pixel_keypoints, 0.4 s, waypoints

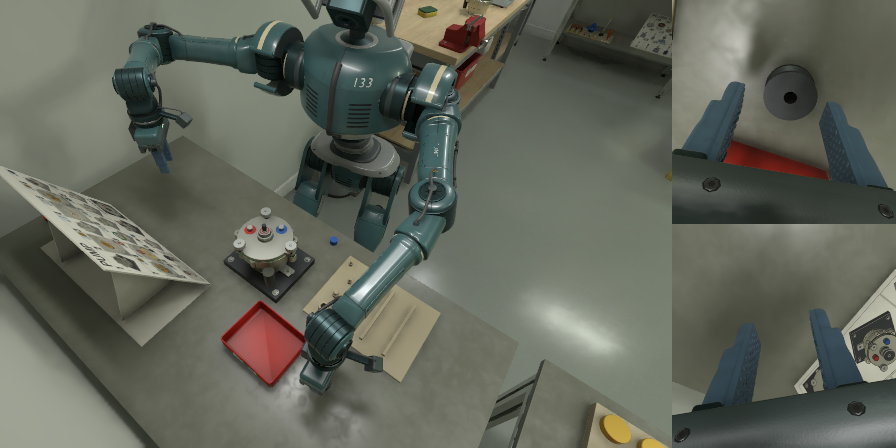R -430 -156 877, -6 64 77, 15 77 -62, 38. L -24 301 702, -6 62 78, -47 67 -57, 56. Base. Camera 777, 6 -63 -77

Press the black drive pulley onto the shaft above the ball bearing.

L489697508477752507495700507 B500500500
